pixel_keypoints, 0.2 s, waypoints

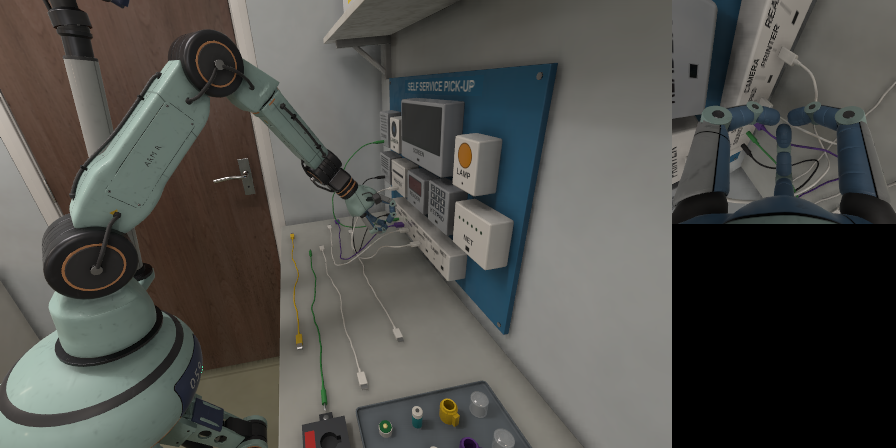R 147 3 884, 72 60 35, -69 67 26, 11, tips 0 -14 133, 11 7 132, -11 6 132. Base. Camera 539, -9 -90 -42

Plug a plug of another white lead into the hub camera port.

R518461485553496479542508485t500499501i502501500m499501501 B500500500
